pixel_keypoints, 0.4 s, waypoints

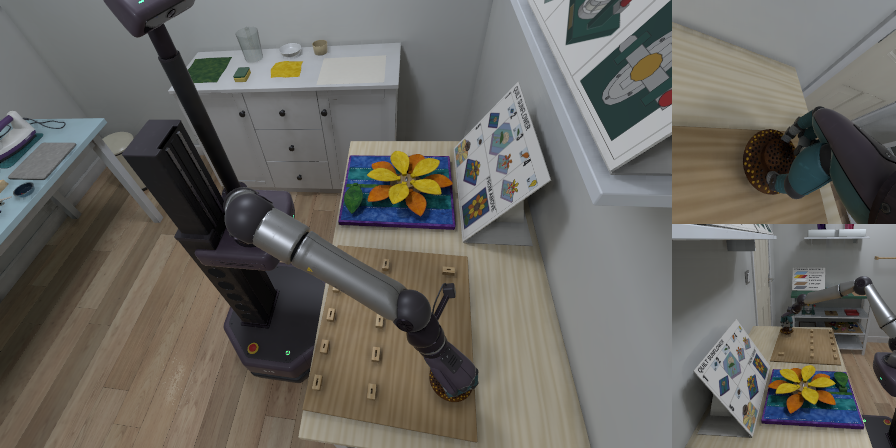R 254 332 762, 11 61 78, 74 48 -48, 28, tips 15 17 124, 16 76 126, 6 44 71, -10 40 63, -21 39 57. Base. Camera 883, -11 -62 -78

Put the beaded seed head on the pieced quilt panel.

R626696478609714476622731486t500516498i501484497m500500495r500500495l501501497 B500500500
